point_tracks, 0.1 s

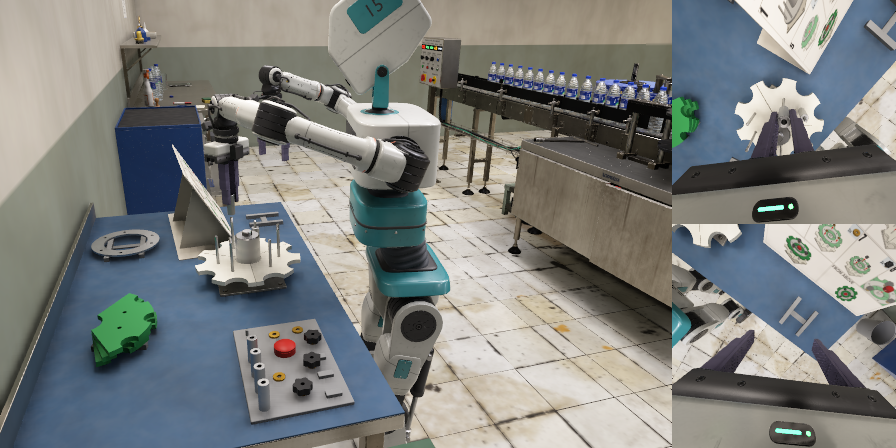R -212 -238 1781, -1 93 37, -73 -26 64, 108. L -298 -71 1476, -1 93 37, 53 -31 79, 21. Base. Camera 699, 1 -93 -37
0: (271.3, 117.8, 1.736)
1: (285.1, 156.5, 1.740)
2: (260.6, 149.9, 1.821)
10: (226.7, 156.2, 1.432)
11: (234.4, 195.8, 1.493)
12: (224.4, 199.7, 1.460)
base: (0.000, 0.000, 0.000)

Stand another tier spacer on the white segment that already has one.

10: (226.6, 159.8, 1.435)
11: (231.7, 200.2, 1.487)
12: (226.9, 202.1, 1.471)
